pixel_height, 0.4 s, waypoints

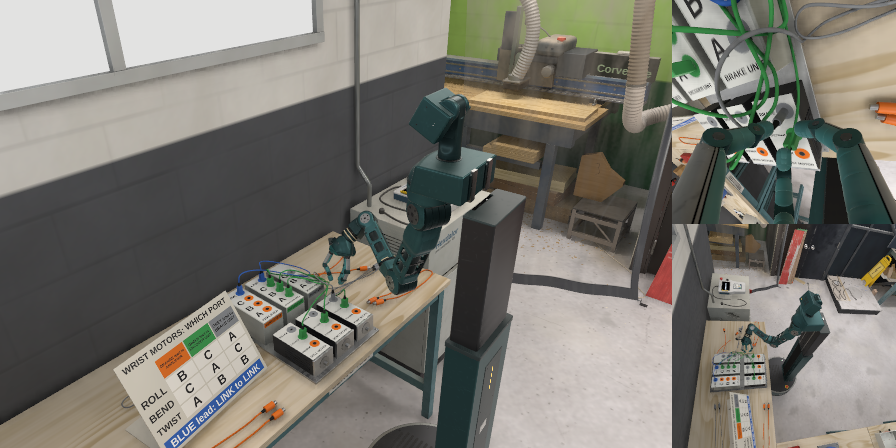R -20 1094 1577, -20 92 -34, 98 20 -4, 30, tips 0 -23 152, 20 11 152, -22 13 153. Base. Camera 1252, -1 48 88, 100 2 0

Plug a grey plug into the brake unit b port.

R338267195499500500499t500500500i500500500m501499499 B500500500
